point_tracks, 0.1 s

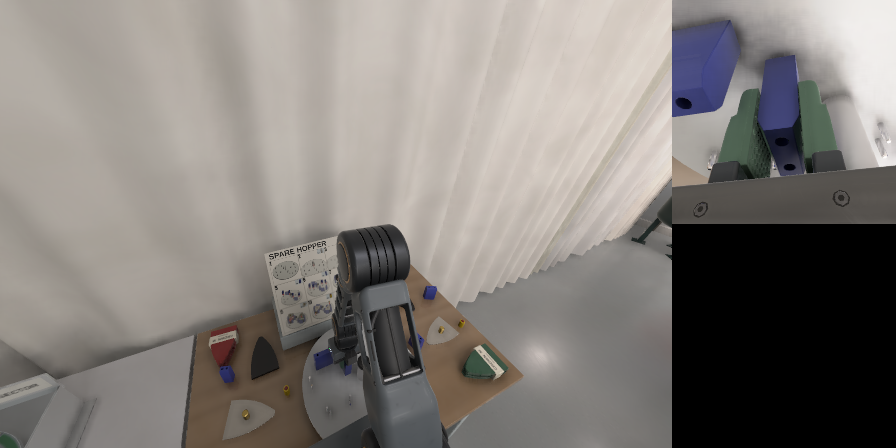R 29 431 718, 0 84 55, 92 -21 33, 22. Base. Camera 1643, 0 -84 -54
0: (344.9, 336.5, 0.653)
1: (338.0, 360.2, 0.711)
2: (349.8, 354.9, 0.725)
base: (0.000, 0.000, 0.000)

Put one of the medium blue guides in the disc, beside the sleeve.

0: (344.9, 337.4, 0.655)
1: (339.4, 360.3, 0.715)
2: (348.4, 356.3, 0.726)
